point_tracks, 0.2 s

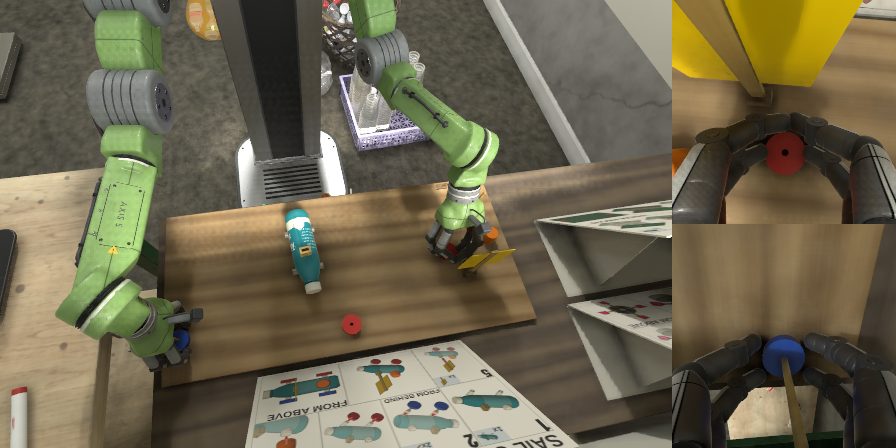R -312 226 662, -2 49 87, 23 85 -48, 38, tips 18 -28 147, 18 26 147, -18 26 147, -18 -26 147. L 263 68 756, 8 82 57, -97 19 -14, 0, tips 18 9 140, 18 -1 137, -18 -22 145, -18 25 146. Base. Camera 740, 5 -41 -91
0: (146.9, 324.2, 0.557)
1: (175.3, 324.0, 0.676)
2: (175.4, 353.9, 0.648)
3: (0.018, -0.028, 0.147)
4: (0.018, 0.026, 0.147)
5: (-0.018, 0.026, 0.147)
6: (-0.018, -0.026, 0.147)
10: (459.7, 208.1, 0.689)
11: (448.4, 254.4, 0.755)
12: (456.7, 252.6, 0.758)
13: (0.018, 0.009, 0.140)
14: (0.018, -0.001, 0.137)
15: (-0.018, -0.022, 0.145)
16: (-0.018, 0.025, 0.146)
base: (0.000, 0.000, 0.000)

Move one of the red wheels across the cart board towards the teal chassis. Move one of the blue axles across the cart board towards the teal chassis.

0: (147.4, 324.3, 0.559)
1: (175.7, 328.3, 0.673)
2: (175.7, 349.6, 0.653)
3: (0.018, -0.021, 0.145)
4: (0.018, 0.018, 0.145)
5: (-0.018, 0.018, 0.145)
6: (-0.018, -0.018, 0.145)
10: (459.7, 206.5, 0.686)
11: (442.1, 254.4, 0.751)
12: (462.4, 250.2, 0.758)
13: (0.018, 0.023, 0.147)
14: (0.018, -0.023, 0.147)
15: (-0.018, -0.023, 0.147)
16: (-0.018, 0.023, 0.147)
